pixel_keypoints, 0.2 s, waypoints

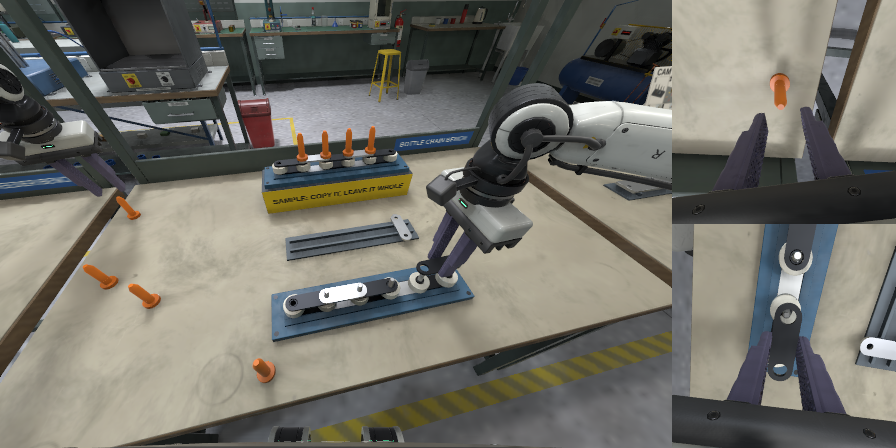R 198 72 423, 0 69 72, -24 -70 67, 28. L -579 -92 570, -11 50 86, -90 31 -30, 38. Base. Camera 449, 0 -69 -72

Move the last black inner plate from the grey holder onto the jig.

R626507546606580547596556527 L230390500 B500500500
